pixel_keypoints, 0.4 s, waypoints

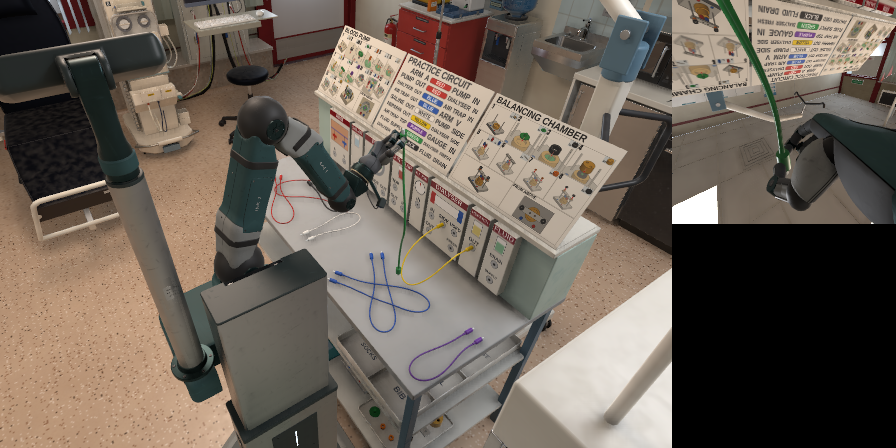R 182 -235 1142, 67 -52 -53, 15 -61 78, 5, tips 19 32 106, 19 59 108, 7 45 62. Base. Camera 1978, 0 -77 -64

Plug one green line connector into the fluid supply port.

R526384545558344561557340555t499505497i501489493m500500500 B500500500
